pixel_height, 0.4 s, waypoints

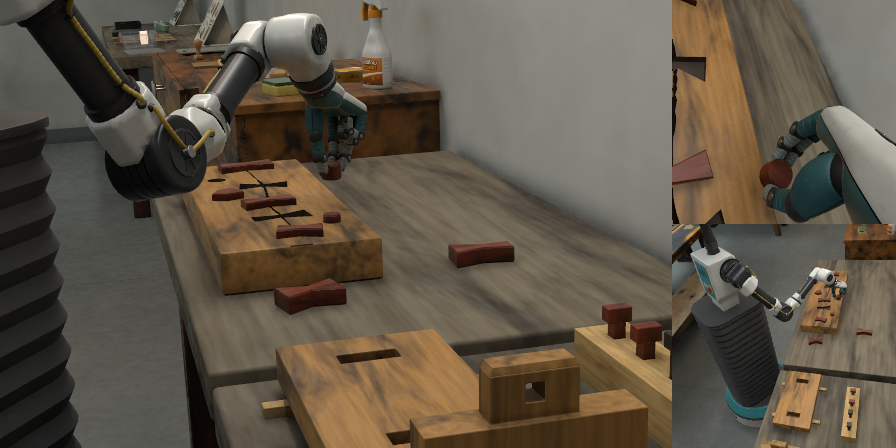R -22 319 1655, 0 100 0, 48 0 88, 25, tips 16 24 125, 23 63 125, 6 64 126, -11 43 56, -22 42 51. Base. Camera 443, -1 24 97, 100 5 0

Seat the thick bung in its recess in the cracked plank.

R329162124500500500486t501510498i499495498m500495498r500500500l501499501 B514481558
